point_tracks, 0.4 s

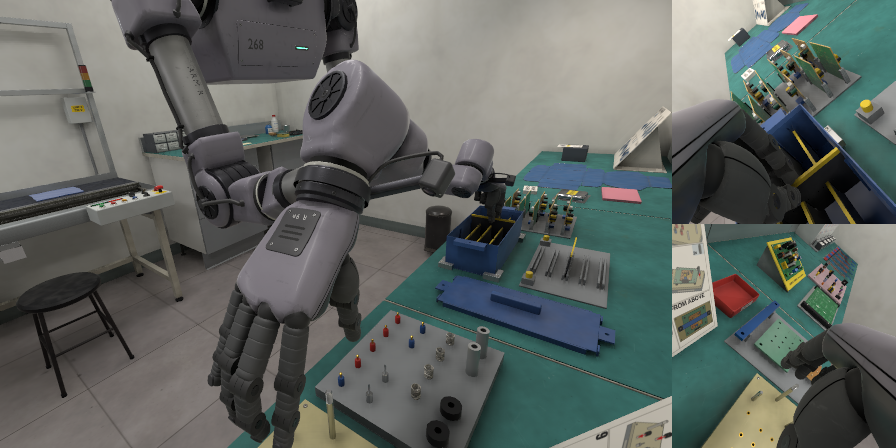R -15 123 278, 6 93 36, -53 34 -78, 96, tips 15 -12 123, 26 105 124, 5 106 125, -16 106 122, -40 102 103. L 430 -18 919, 13 89 44, -68 40 -62, 0, tips 16 -41 123, 21 -53 125, 5 -52 124, -12 -43 56, -28 -40 51. Base. Camera 427, -6 -93 -36
0: (303.6, 238.5, 0.235)
1: (351.2, 329.6, 0.324)
2: (269.7, 426.8, 0.233)
3: (0.015, -0.012, 0.123)
4: (0.026, 0.105, 0.124)
5: (0.005, 0.106, 0.125)
6: (-0.016, 0.106, 0.122)
7: (-0.040, 0.102, 0.103)
10: (494.8, 174.7, 0.866)
11: (490.2, 217.8, 0.912)
12: (493.0, 214.9, 0.925)
13: (0.016, -0.041, 0.123)
14: (0.021, -0.053, 0.125)
15: (0.005, -0.052, 0.124)
16: (-0.012, -0.043, 0.056)
17: (-0.028, -0.040, 0.051)
base: (0.000, 0.000, 0.000)

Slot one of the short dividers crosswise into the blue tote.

0: (303.4, 238.5, 0.235)
1: (351.1, 329.7, 0.324)
2: (269.4, 426.9, 0.233)
10: (494.5, 177.6, 0.869)
11: (489.9, 220.4, 0.915)
12: (492.8, 217.5, 0.927)
13: (0.021, -0.070, 0.108)
14: (0.020, -0.036, 0.116)
15: (0.005, -0.036, 0.115)
16: (-0.012, -0.042, 0.056)
